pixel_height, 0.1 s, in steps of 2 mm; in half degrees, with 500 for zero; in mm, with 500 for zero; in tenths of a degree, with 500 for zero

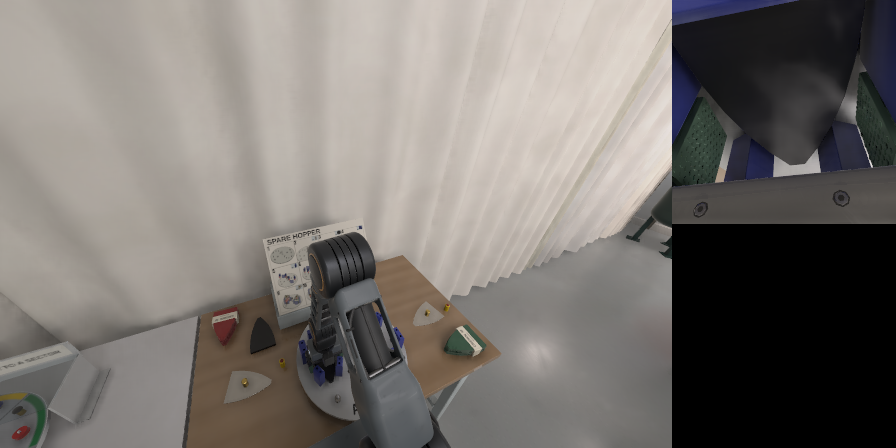R -37 781 386, 0 100 0, 92 0 38, 90. Base. Camera 1643, 0 54 84, 100 0 0

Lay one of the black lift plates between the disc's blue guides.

R324359431500500500504
